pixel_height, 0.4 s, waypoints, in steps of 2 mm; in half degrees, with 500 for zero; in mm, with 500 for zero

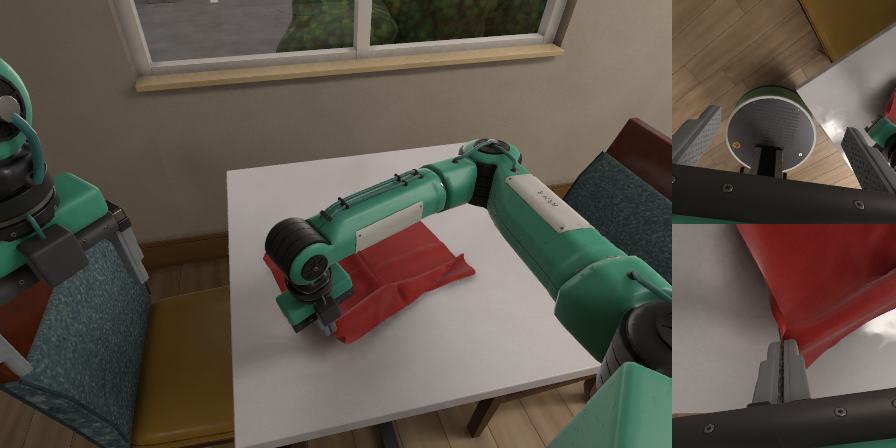R -14 596 398, 18 98 8, 82 -19 54, 2. L -240 317 228, 0 100 0, 54 0 84, 110. Camera 1428, 0 67 74, 100 0 0

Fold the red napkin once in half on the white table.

R319350393503514500518 L081310556500500500500
